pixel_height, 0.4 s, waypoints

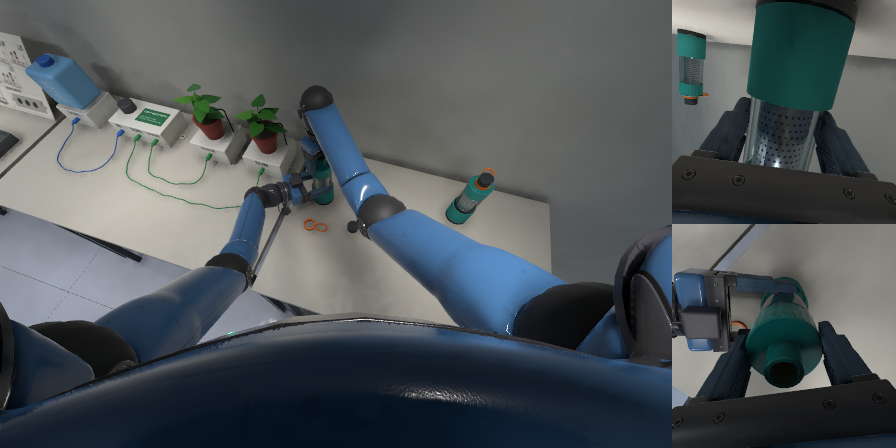R -46 665 537, -1 100 0, 72 0 69, 68. L -48 754 535, 87 21 44, -45 0 89, 66. Base. Camera 850, 0 90 45, 100 0 0

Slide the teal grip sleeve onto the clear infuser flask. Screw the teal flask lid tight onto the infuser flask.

R320164183500501500512 L321181096500500500490 B500500500
